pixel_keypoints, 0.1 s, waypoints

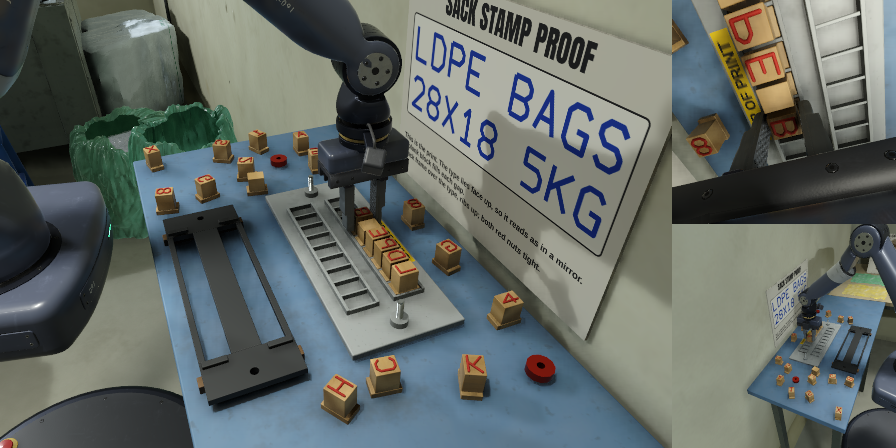R 37 -9 731, 1 81 59, -93 23 -30, 31. Camera 460, -1 -81 -59

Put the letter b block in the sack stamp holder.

R526374500542481501506494499
